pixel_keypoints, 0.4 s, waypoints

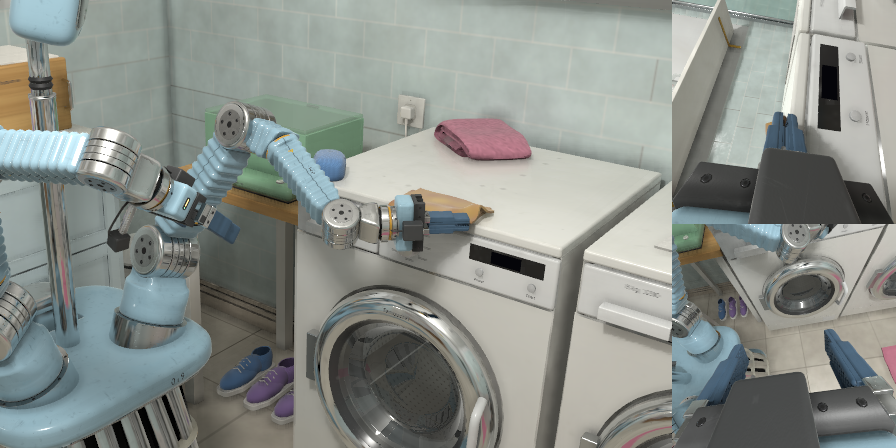R -201 1 1256, 45 38 81, 80 24 -55, 94. L 231 -4 1489, 100 -2 6, 0 92 40, 4. Camera 545, 3 -93 -37

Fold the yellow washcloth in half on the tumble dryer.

R322452500 L561473495623497497625482501
